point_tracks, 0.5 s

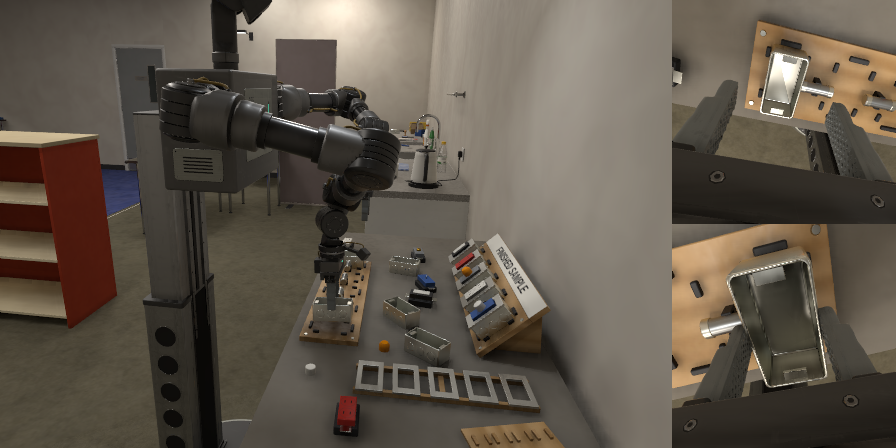R -7 199 1169, 2 98 20, -13 20 -97, 53. L 101 -34 1553, -2 96 29, -13 28 -95, 70. Base. Camera 619, 2 -96 -29
0: (331.4, 255.0, 1.146)
1: (334.2, 294.8, 1.205)
2: (330.2, 305.1, 1.134)
10: (365.9, 178.8, 1.518)
11: (363.5, 216.8, 1.510)
12: (365.4, 209.9, 1.596)
base: (0.000, 0.000, 0.000)

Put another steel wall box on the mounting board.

0: (329.9, 263.1, 1.144)
1: (333.3, 301.6, 1.205)
2: (329.9, 311.9, 1.145)
10: (365.9, 178.8, 1.519)
11: (363.5, 216.8, 1.510)
12: (365.4, 209.8, 1.596)
